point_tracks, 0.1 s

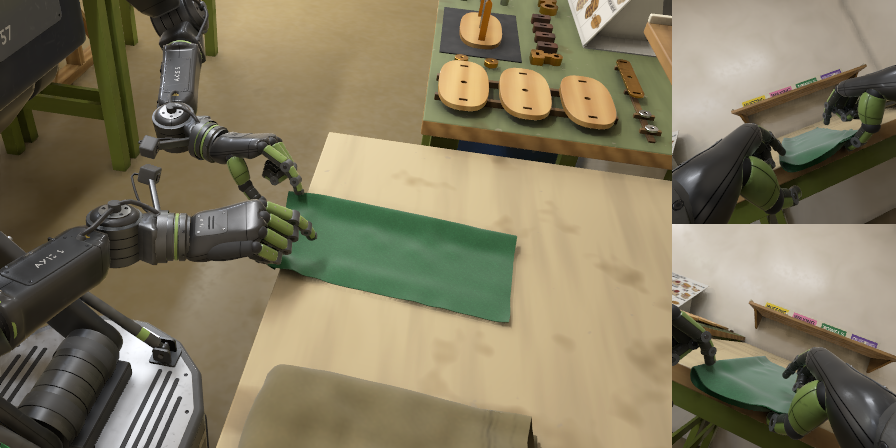R -62 28 866, 68 38 63, 73 -45 -51, 35, tips 15 12 124, 15 81 125, 6 44 75, -10 40 66, -21 39 60. L -81 -39 973, 56 83 1, -71 47 52, 31, tips 15 -15 124, 15 -79 125, 6 -44 74, -10 -40 66, -21 -39 60. Base. Camera 1383, 6 -78 -62
0: (218.1, 208.9, 0.790)
1: (274.9, 253.0, 0.880)
2: (303.4, 235.0, 0.852)
3: (0.015, 0.012, 0.124)
4: (0.015, 0.081, 0.125)
5: (0.006, 0.044, 0.075)
6: (-0.010, 0.040, 0.066)
7: (-0.021, 0.039, 0.060)
10: (236.5, 131.2, 0.972)
11: (270.2, 205.5, 0.986)
12: (292.7, 188.6, 0.959)
13: (0.015, -0.015, 0.124)
14: (0.015, -0.079, 0.125)
15: (0.006, -0.044, 0.074)
16: (-0.010, -0.040, 0.066)
17: (-0.021, -0.039, 0.060)
base: (0.000, 0.000, 0.000)

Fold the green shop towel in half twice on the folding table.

0: (218.1, 208.9, 0.790)
1: (274.9, 253.1, 0.880)
2: (303.3, 235.2, 0.852)
6: (-0.010, 0.040, 0.065)
10: (240.2, 130.6, 0.972)
11: (273.8, 204.9, 0.986)
12: (296.4, 188.0, 0.959)
